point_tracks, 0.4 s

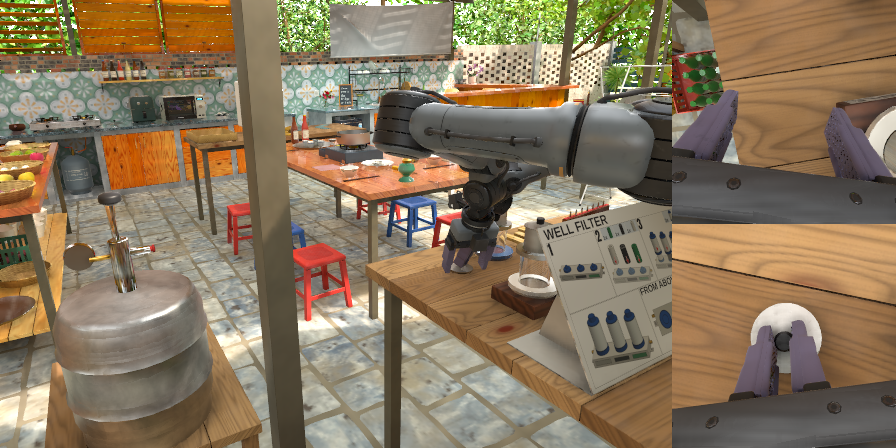R 353 102 1316, -28 80 53, 65 -26 72, 16. L 304 94 1105, -3 78 62, 99 -8 14, 80. Base. Camera 1354, -3 -95 -32
0: (479.4, 225.2, 1.253)
1: (457.7, 261.2, 1.303)
2: (463.5, 257.2, 1.330)
10: (474.5, 223.1, 1.031)
11: (483.7, 261.0, 1.112)
12: (443.6, 265.0, 1.098)
base: (0.000, 0.000, 0.000)

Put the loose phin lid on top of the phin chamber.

0: (480.2, 214.2, 1.243)
1: (458.9, 250.6, 1.296)
2: (463.6, 247.5, 1.317)
10: (474.4, 223.1, 1.031)
11: (483.6, 261.0, 1.113)
12: (443.5, 264.9, 1.098)
